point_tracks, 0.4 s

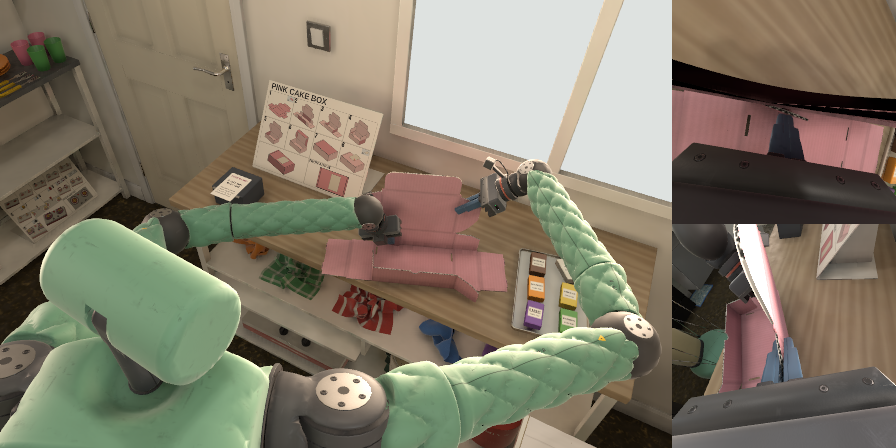R 339 -43 1407, -75 36 55, 18 -70 70, 3. L 158 46 1500, 39 36 85, 92 -13 -37, 0. Base. Camera 1136, -1 -71 -71
0: (500.1, 189.8, 1.341)
1: (459.1, 210.1, 1.399)
2: (459.2, 204.5, 1.415)
10: (376.3, 223.8, 1.398)
11: (392.8, 238.4, 1.496)
12: (386.1, 239.2, 1.503)
base: (0.000, 0.000, 0.000)

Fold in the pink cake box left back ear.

0: (497.9, 191.9, 1.346)
1: (457.3, 211.9, 1.405)
2: (457.4, 207.0, 1.419)
10: (354.6, 228.5, 1.389)
11: (372.5, 242.9, 1.487)
12: (366.0, 243.6, 1.495)
base: (0.000, 0.000, -0.001)
